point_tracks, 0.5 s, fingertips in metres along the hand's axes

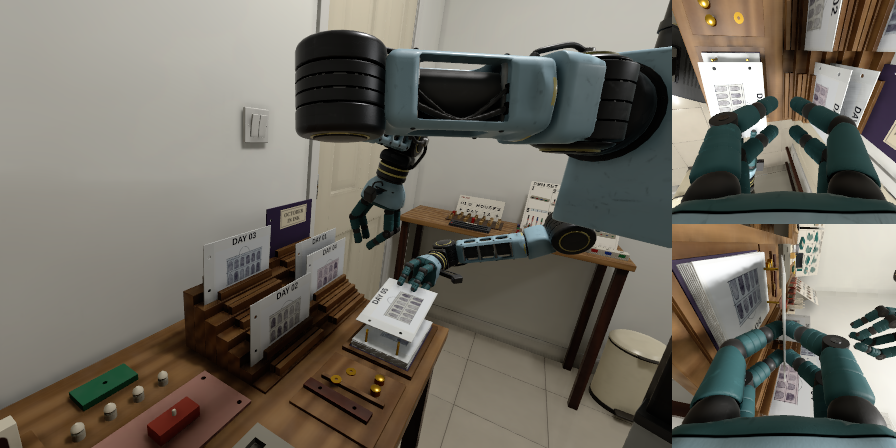R 177 155 799, -66 31 -69, 0 -91 -42, 0, tips 19 -5 130, 19 5 130, -19 6 131, -19 -5 130. L 70 30 686, -27 88 38, -82 -42 40, 11, tips 18 14 131, 19 -14 131, -19 -14 131, -19 14 131. Base. Camera 454, 8 -96 -28
0: (428.9, 266.2, 0.881)
1: (406.3, 289.2, 0.803)
2: (407.1, 282.5, 0.794)
3 thumb: (0.019, -0.005, 0.130)
4 index: (0.019, 0.005, 0.130)
5 middle: (-0.019, 0.006, 0.131)
6 ring: (-0.019, -0.005, 0.130)
10: (386.5, 184.4, 0.641)
11: (361.5, 233.7, 0.693)
12: (374.2, 240.2, 0.680)
13 thumb: (0.018, 0.014, 0.131)
14 index: (0.019, -0.014, 0.131)
15 middle: (-0.019, -0.014, 0.131)
16 ring: (-0.019, 0.014, 0.131)
base: (0.000, 0.000, 0.000)

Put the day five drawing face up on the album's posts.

0: (427.1, 271.7, 0.871)
1: (404.5, 295.8, 0.792)
2: (405.3, 289.0, 0.783)
3 thumb: (0.019, 0.022, 0.110)
4 index: (0.019, -0.034, 0.094)
5 middle: (-0.019, -0.036, 0.091)
6 ring: (-0.019, 0.035, 0.093)
10: (358.9, 191.5, 0.692)
11: (333.1, 233.5, 0.748)
12: (344.1, 240.9, 0.737)
14 index: (0.019, -0.014, 0.132)
15 middle: (-0.019, -0.014, 0.132)
